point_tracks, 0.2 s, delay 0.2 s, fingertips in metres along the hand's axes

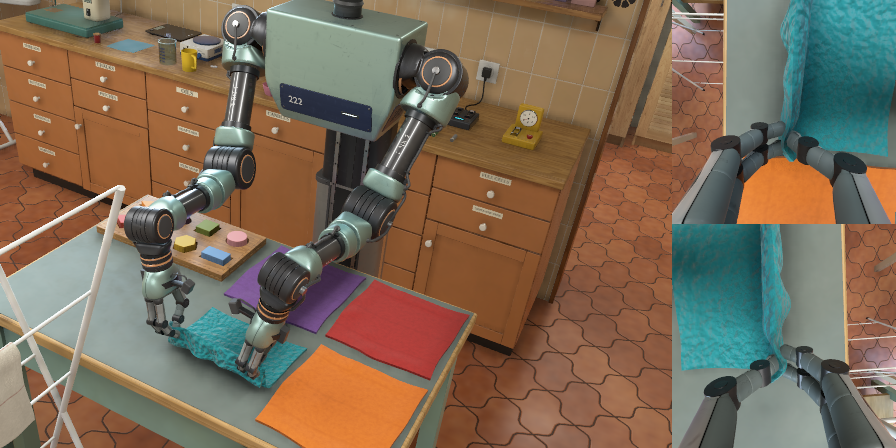R -333 214 1382, 9 90 42, -47 41 -78, 0, tips 0 -11 145, 12 3 147, -12 3 146. L -160 276 1312, -30 78 55, 45 -40 80, 0, tips 0 10 143, 12 -5 144, -12 -5 144. Base. Camera 1811, 9 -85 -52
0: (160.0, 276.7, 1.331)
1: (174.6, 325.4, 1.389)
2: (168.1, 330.6, 1.374)
3 thumb: (0.000, -0.011, 0.145)
4 index: (0.012, 0.003, 0.147)
5 middle: (-0.012, 0.003, 0.146)
10: (267.2, 322.5, 1.245)
11: (255.1, 362.8, 1.320)
12: (249.4, 368.6, 1.304)
13 thumb: (0.000, 0.010, 0.143)
14 index: (0.012, -0.005, 0.144)
15 middle: (-0.012, -0.005, 0.144)
base: (0.000, 0.000, 0.000)

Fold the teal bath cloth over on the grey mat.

0: (164.3, 262.9, 1.352)
1: (183.5, 312.3, 1.404)
2: (177.1, 317.3, 1.388)
3 thumb: (0.000, 0.019, 0.126)
4 index: (0.012, -0.021, 0.132)
5 middle: (-0.012, -0.019, 0.132)
10: (282.3, 313.0, 1.254)
11: (264.0, 349.4, 1.332)
12: (258.4, 355.1, 1.316)
13 thumb: (0.000, -0.013, 0.129)
14 index: (0.012, 0.012, 0.135)
15 middle: (-0.012, 0.013, 0.134)
